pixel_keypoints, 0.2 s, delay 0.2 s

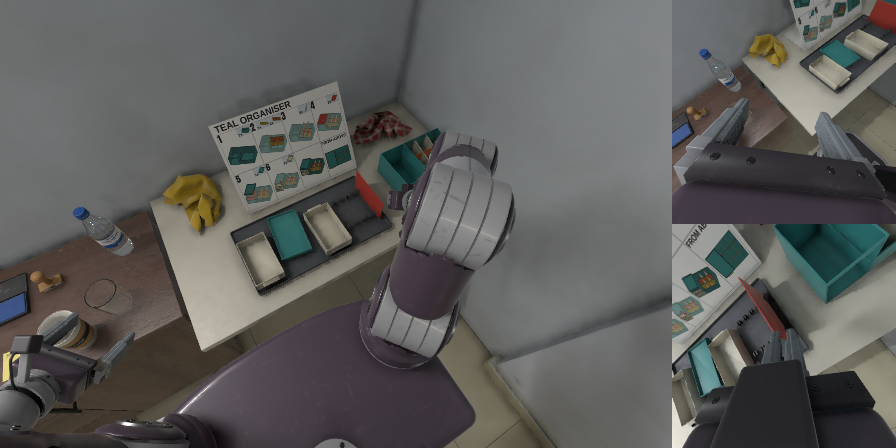R 169 -71 958, -24 -12 96, 97 6 25, 10. L -433 198 596, 4 -34 94, 93 37 10, 94. Base. Head -30 59. Camera 917, 0 -51 -86

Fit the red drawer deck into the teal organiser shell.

R576480510547471501560467505 L207738500 B500500500
